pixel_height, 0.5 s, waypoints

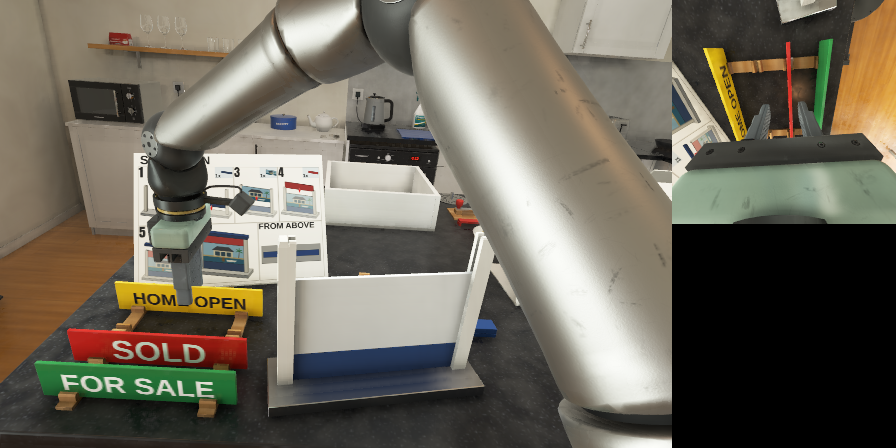R -201 334 499, 1 100 0, 2 0 -100, 40. Camera 483, 3 40 92, 100 -6 0

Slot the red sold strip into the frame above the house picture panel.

R154315102500503500500
